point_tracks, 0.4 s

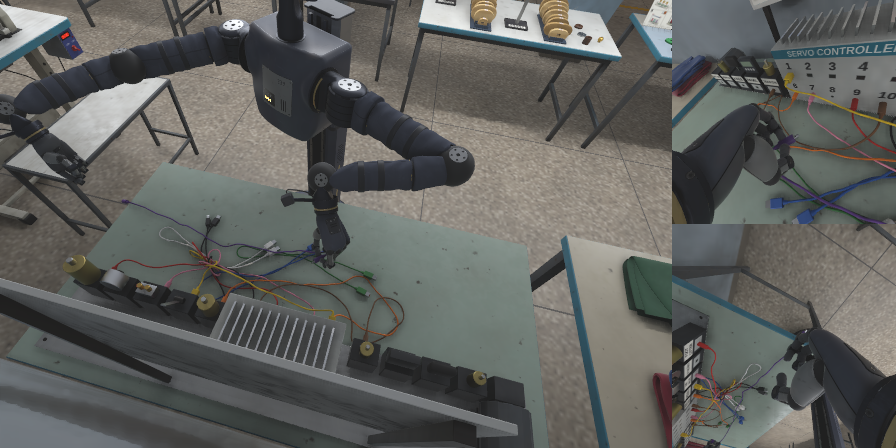R -717 -128 905, 83 56 8, -36 41 84, 10, tips 18 29 107, 18 65 108, 6 43 74, -10 41 66, -22 40 59. L -42 95 849, -27 66 70, -53 -71 46, 0, tips 18 -36 106, 18 -57 108, 6 -45 62, -10 -42 56, -22 -41 51. Base. Camera 862, 5 -57 -82
0: (43.9, 153.5, 0.895)
1: (80.2, 175.1, 0.892)
2: (83.6, 180.7, 0.917)
3: (0.018, 0.029, 0.107)
4: (0.018, 0.065, 0.108)
5: (0.006, 0.043, 0.074)
6: (-0.010, 0.041, 0.066)
7: (-0.022, 0.040, 0.059)
10: (331.3, 229.7, 0.764)
11: (317.4, 255.8, 0.853)
12: (321.3, 261.6, 0.844)
13: (0.018, -0.036, 0.106)
14: (0.018, -0.057, 0.108)
15: (0.006, -0.045, 0.062)
16: (-0.010, -0.042, 0.056)
17: (-0.022, -0.041, 0.051)
base: (0.000, 0.000, 0.000)

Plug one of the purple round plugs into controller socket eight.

0: (43.9, 153.6, 0.895)
1: (80.3, 175.1, 0.892)
2: (83.6, 180.8, 0.918)
3: (0.017, 0.028, 0.106)
4: (0.018, 0.066, 0.108)
5: (0.006, 0.044, 0.074)
10: (360.5, 236.8, 0.771)
11: (344.4, 263.6, 0.857)
12: (349.5, 268.8, 0.849)
13: (0.020, -0.054, 0.095)
14: (0.022, -0.040, 0.096)
15: (0.006, -0.044, 0.063)
16: (-0.011, -0.042, 0.057)
17: (-0.021, -0.041, 0.051)
